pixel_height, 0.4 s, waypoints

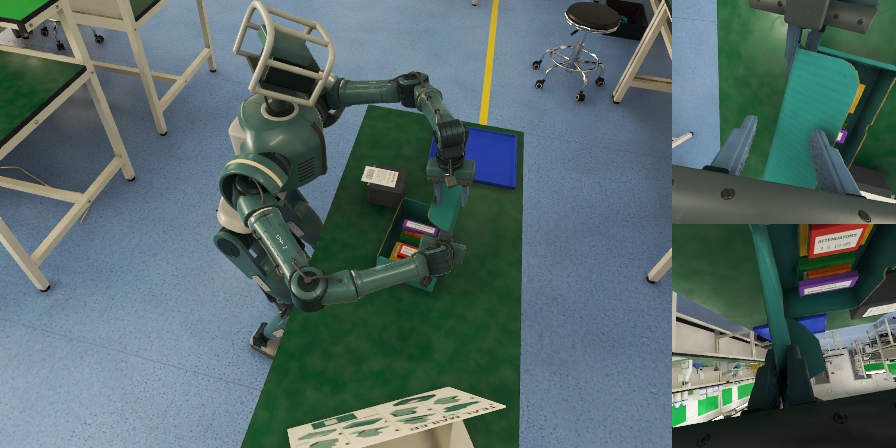R 325 1018 830, 32 57 76, -93 6 36, 8. L 329 917 885, 21 97 -8, -91 23 35, 53. Base. Camera 1215, 2 76 65, 100 -3 0

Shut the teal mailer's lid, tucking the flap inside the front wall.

R445240196500501503515 L462198313501500503500 B500500500
